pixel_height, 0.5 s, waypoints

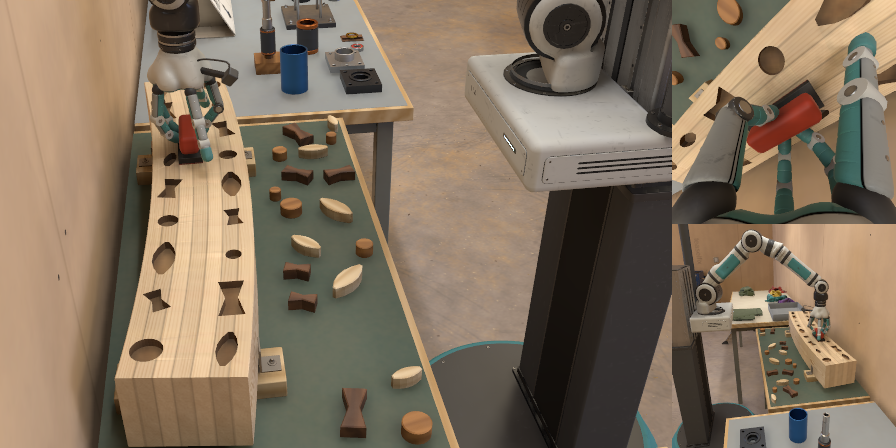R -252 644 1243, 0 100 0, -99 0 -15, 29, tips 0 -23 146, 100 -33 140, 13 18 146, -12 18 146, -100 -33 140. Base. Camera 826, 0 56 83, 100 0 0

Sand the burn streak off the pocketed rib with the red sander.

R187107178500500500485t500525485i500500500m493479489r505480490l500500500 B500500500
